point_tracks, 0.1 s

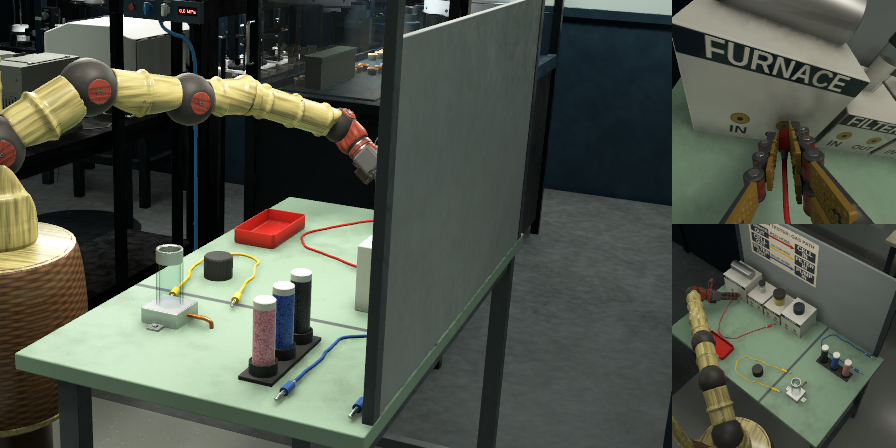R 181 -33 2305, 62 73 -30, -34 -9 -94, 14. Camera 720, 4 -95 -30
0: (380.7, 171.4, 2.341)
1: (415.7, 209.5, 2.321)
2: (411.8, 207.9, 2.290)

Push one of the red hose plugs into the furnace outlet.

0: (386.9, 173.4, 2.335)
1: (422.3, 210.4, 2.308)
2: (420.1, 209.5, 2.290)
